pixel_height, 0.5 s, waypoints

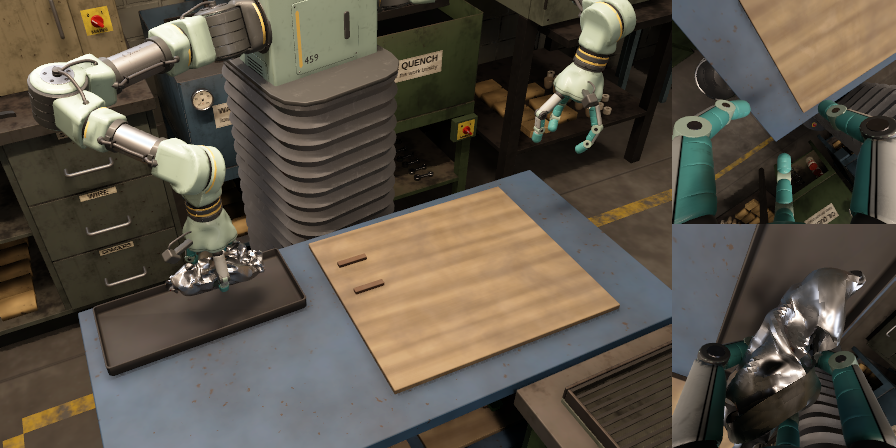R -248 846 873, 0 100 1, -41 0 91, 21, tips 0 -27 148, 6 13 141, -5 13 141. L 420 739 1137, -24 97 -10, -89 -26 -37, 84, tips 0 50 147, 43 -25 147, -43 -25 147. Camera 921, -2 64 77, 100 4 0

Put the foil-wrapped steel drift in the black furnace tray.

R199283064499500500486t500533483i485482487m515481487 L556135182500500500501t500500500i500499500m500500500
